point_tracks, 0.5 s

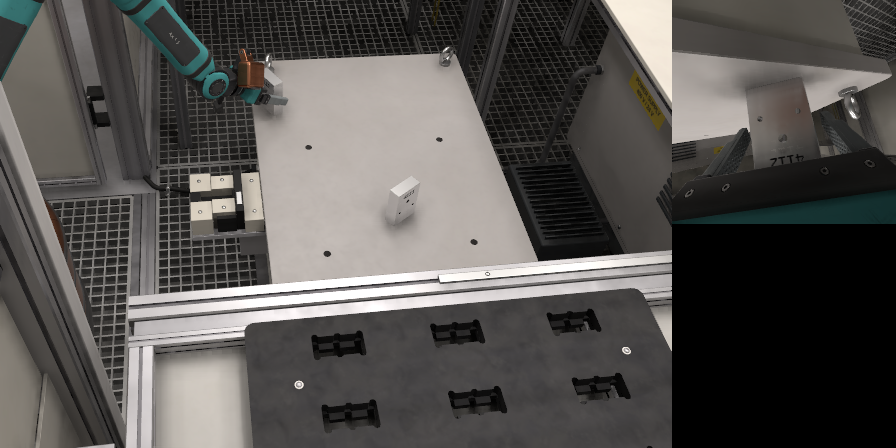R -172 -356 1972, 62 -1 78, -62 -62 48, 98. Camera 1795, 6 -64 -76
0: (237.5, 82.9, 1.878)
1: (283.1, 101.1, 1.943)
2: (257.5, 77.3, 2.000)

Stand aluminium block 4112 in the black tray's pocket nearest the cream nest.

0: (248.2, 66.6, 1.866)
1: (283.2, 100.4, 1.942)
2: (257.8, 76.7, 1.999)
